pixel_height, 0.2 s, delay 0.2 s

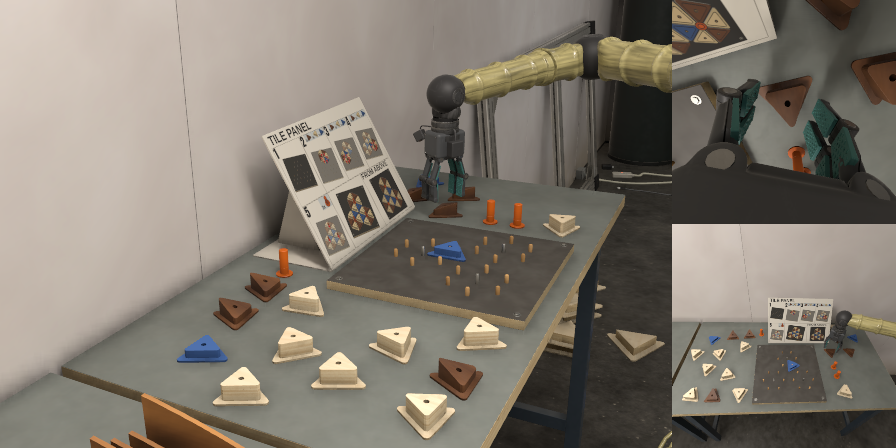R 240 566 1711, 0 100 -1, 86 0 50, 66. Base. Camera 625, -1 35 94, 100 3 0

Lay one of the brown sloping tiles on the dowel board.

R442190060500500500500 B500500500
